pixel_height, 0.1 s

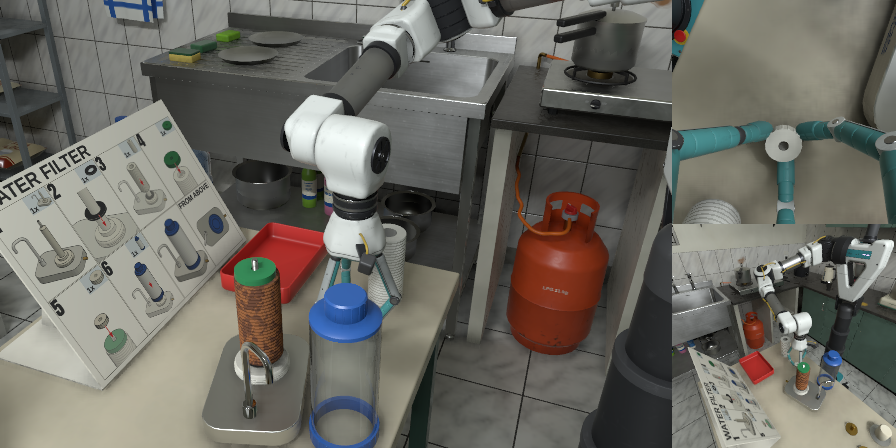R 27 595 727, 0 100 0, -94 0 35, 23, tips 0 -17 198, 14 10 199, -16 11 199. Camera 618, 0 49 87, 100 0 0

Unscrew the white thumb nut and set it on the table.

R352330022500500500485t500511497i478493492m525489490
